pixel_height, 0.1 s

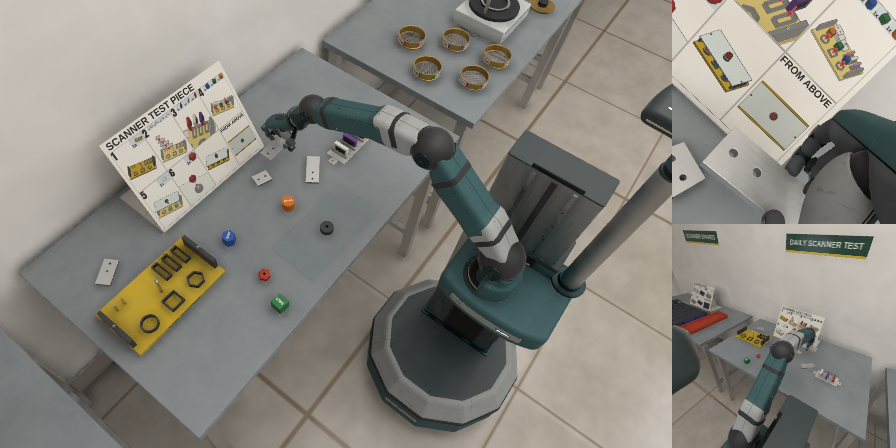R -114 1205 1036, 0 100 0, -80 0 60, 22, tips 16 21 107, 17 71 108, 6 44 64. Base. Camera 1301, 4 85 53, 100 -5 0

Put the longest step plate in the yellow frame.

R278143096500500500485t500504499i501495499m500500500 B562500500
